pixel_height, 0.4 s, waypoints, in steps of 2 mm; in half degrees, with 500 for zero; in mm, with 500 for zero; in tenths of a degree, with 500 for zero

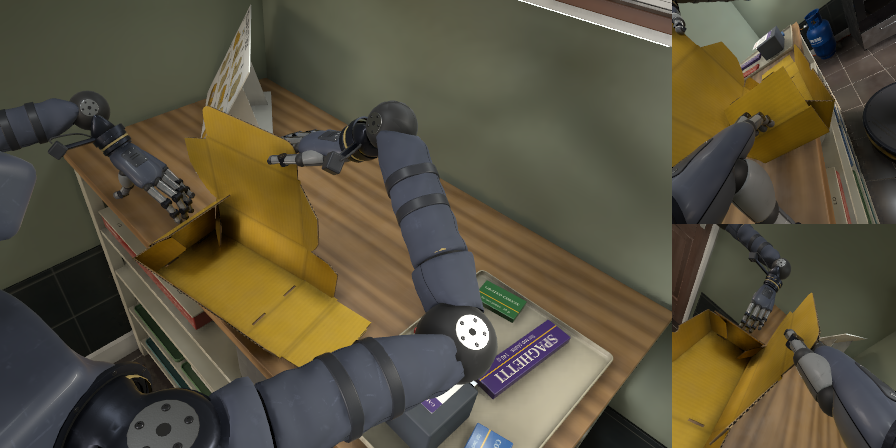R -31 555 731, -16 98 13, -76 -21 62, 29, tips 54 104 74, 29 143 98, 5 153 102, -18 144 98, -40 123 85. L -358 696 824, 4 100 -2, -89 4 46, 96, tips 16 37 106, 21 -129 108, 4 -131 108, -12 -131 104, -31 -125 83. Base. Camera 1653, 2 66 75, 100 -3 0

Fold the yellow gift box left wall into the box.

R325177555500501500499t498501500i505500495m500500500r499500500l500500500 L150211477501500502500t500500500i501500500m500500499r500501500l500500500 B500500500
